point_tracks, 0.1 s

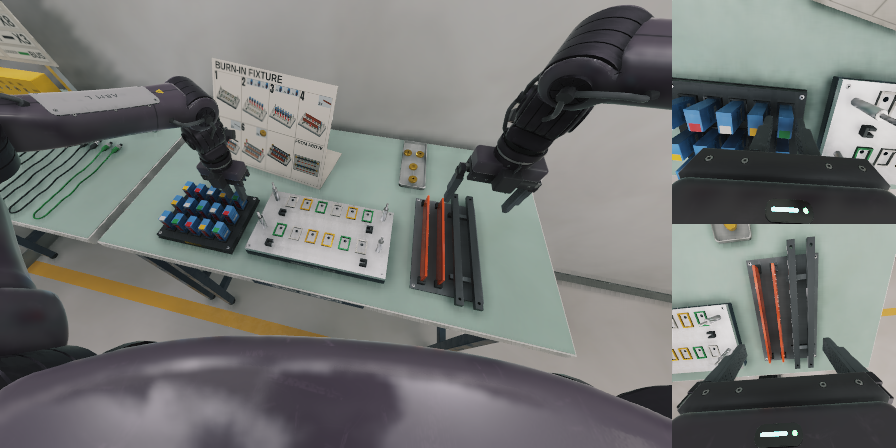R 302 -50 509, 0 54 84, 97 20 -12, 110. L -288 -84 692, 0 54 84, 97 19 -12, 31. Base. Camera 603, 0 -54 -84
0: (511.5, 156.2, 0.408)
1: (444.9, 194.2, 0.517)
2: (508.6, 205.6, 0.501)
10: (218.9, 163.0, 0.591)
11: (243.9, 195.7, 0.689)
12: (227.6, 192.5, 0.695)
base: (0.000, 0.000, 0.000)

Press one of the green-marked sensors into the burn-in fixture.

0: (511.7, 156.3, 0.408)
1: (445.1, 194.2, 0.517)
2: (508.7, 205.7, 0.501)
10: (220.1, 165.6, 0.598)
11: (244.7, 197.6, 0.695)
12: (228.6, 194.5, 0.702)
